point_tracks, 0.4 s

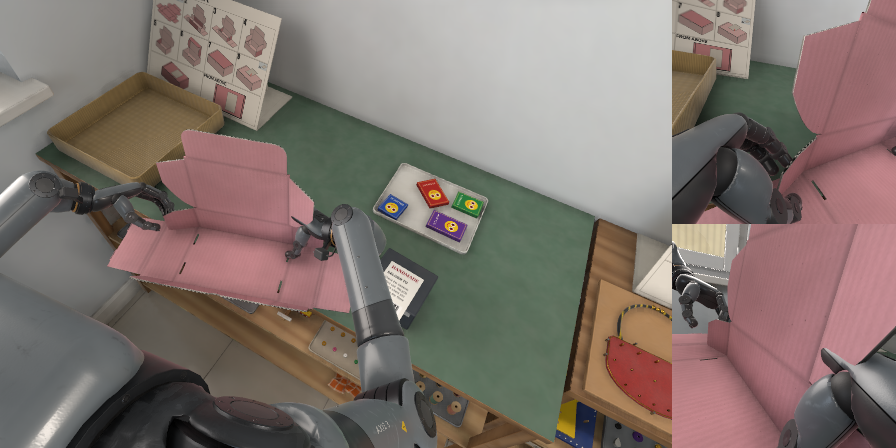R -127 26 887, -65 45 61, -45 -88 18, 75, tips 16 1 121, 28 92 125, 6 93 124, -17 92 121. L -390 -8 860, 63 67 40, -37 71 -60, 31, tips 18 -30 122, 26 -76 124, 6 -79 124, -16 -82 121. Base. Camera 773, 7 -58 -81
0: (311.6, 209.6, 0.814)
1: (288.3, 253.2, 0.878)
2: (270.7, 216.3, 0.895)
3: (0.016, 0.001, 0.121)
4: (0.028, 0.092, 0.125)
5: (0.006, 0.093, 0.124)
6: (-0.017, 0.092, 0.121)
10: (112.3, 180.9, 0.812)
11: (151.2, 227.7, 0.845)
12: (166.2, 211.4, 0.875)
13: (0.018, -0.030, 0.122)
14: (0.026, -0.076, 0.124)
15: (0.006, -0.079, 0.124)
16: (-0.016, -0.082, 0.121)
base: (0.000, 0.000, 0.000)

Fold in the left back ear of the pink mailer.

0: (311.5, 213.4, 0.820)
1: (289.5, 257.7, 0.886)
2: (270.4, 217.6, 0.903)
3: (0.006, -0.009, 0.119)
5: (0.006, 0.092, 0.125)
6: (-0.017, 0.093, 0.121)
10: (109.5, 180.5, 0.813)
11: (145.3, 230.9, 0.839)
12: (166.6, 207.6, 0.884)
13: (0.017, -0.012, 0.123)
14: (0.027, -0.082, 0.125)
15: (0.006, -0.082, 0.125)
16: (-0.015, -0.081, 0.121)
